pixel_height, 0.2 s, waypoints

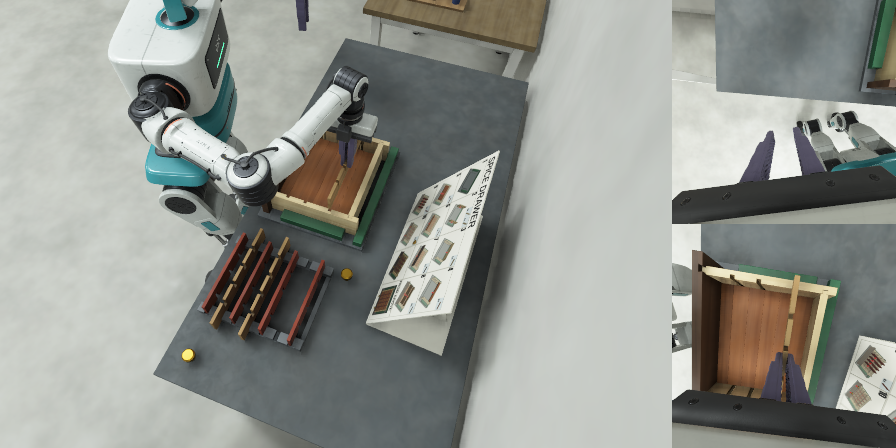R 31 893 719, 0 100 -1, 94 0 -35, 7. L -100 825 1217, 0 100 0, -13 0 -99, 34. Base. Camera 1021, 0 86 51, 100 0 0

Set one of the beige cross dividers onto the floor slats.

R347161123500500500494 L303021196501500500500 B500500500
